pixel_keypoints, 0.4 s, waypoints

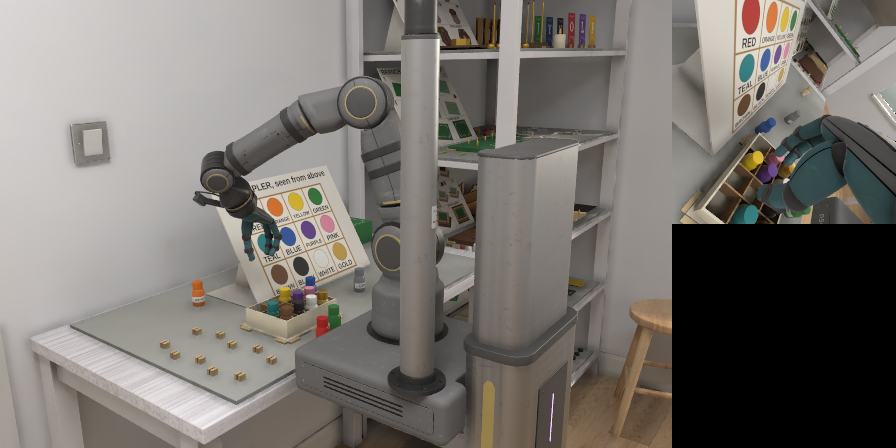R -159 60 1339, 2 97 25, 66 -20 73, 34, tips 13 16 104, 18 63 106, 3 63 105. Base. Camera 559, -2 -97 -25

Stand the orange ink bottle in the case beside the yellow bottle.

R383441496379531490394519502t500499500i500500500m500500500 B500500500
